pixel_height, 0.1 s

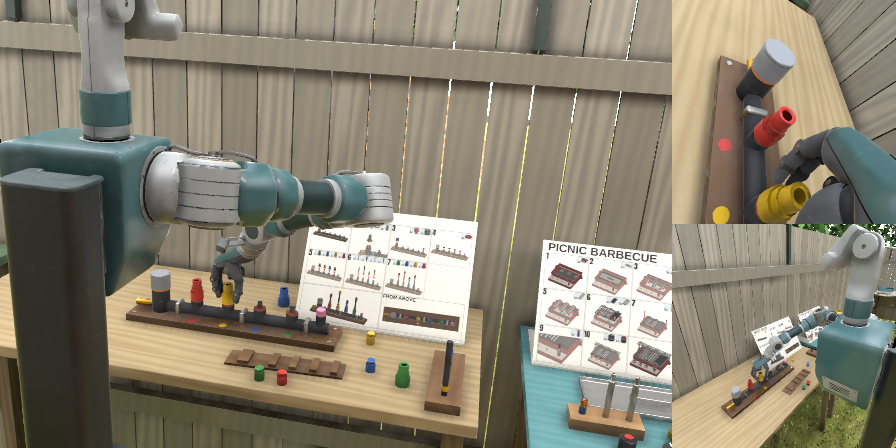R -224 660 1481, 1 100 0, -74 1 67, 37, tips 15 21 124, 24 73 125, 6 73 125, -10 40 66, -22 39 60. Base. Camera 745, 2 30 95, 100 -5 0

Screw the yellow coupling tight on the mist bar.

R228293085500470500501t500500500i500500500m500500500r500500500l500500500 B500500500
